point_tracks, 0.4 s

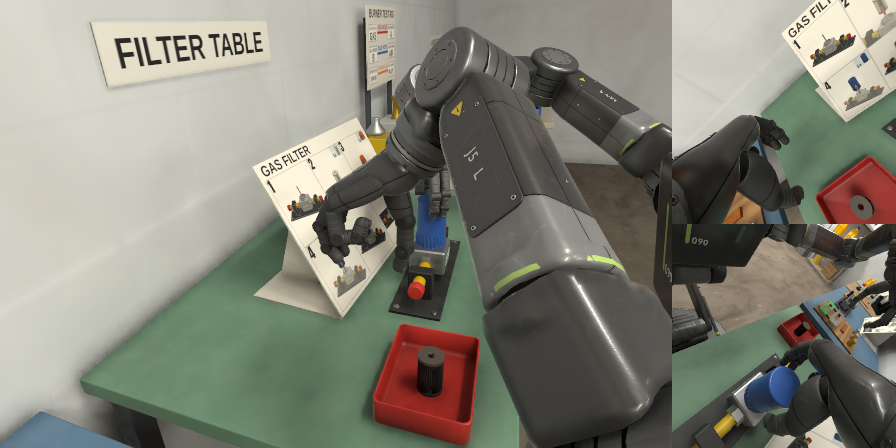R 182 -40 789, 5 90 42, 1 42 -91, 69, tips 14 5 124, 24 89 125, 6 90 125, -10 41 59, -22 41 54. L 39 37 491, 6 91 42, 88 15 -44, 60, tips 15 -10 124, 24 -84 125, 7 -84 125, -10 -40 66, -21 -39 60. Base. Camera 459, -5 -91 -42
0: (434.5, 138.9, 0.738)
1: (426.5, 193.3, 0.829)
2: (436.9, 211.1, 0.748)
3: (0.014, 0.005, 0.124)
4: (0.024, 0.089, 0.125)
5: (0.006, 0.090, 0.125)
6: (-0.010, 0.041, 0.059)
7: (-0.022, 0.041, 0.054)
10: (365.1, 154.9, 0.441)
11: (399.9, 260.8, 0.473)
12: (337.7, 248.5, 0.509)
13: (0.015, -0.010, 0.124)
14: (0.024, -0.084, 0.125)
15: (0.007, -0.084, 0.125)
16: (-0.010, -0.040, 0.066)
17: (-0.021, -0.039, 0.060)
base: (0.000, 0.000, 0.000)

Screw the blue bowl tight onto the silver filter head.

0: (434.4, 138.9, 0.736)
1: (411.2, 197.4, 0.812)
2: (453.2, 206.5, 0.761)
4: (0.024, 0.087, 0.125)
5: (0.006, 0.088, 0.125)
6: (-0.010, 0.040, 0.065)
7: (-0.021, 0.039, 0.058)
10: (364.8, 155.5, 0.440)
11: (399.8, 261.4, 0.473)
12: (337.4, 249.0, 0.508)
16: (-0.010, -0.041, 0.065)
17: (-0.021, -0.039, 0.059)
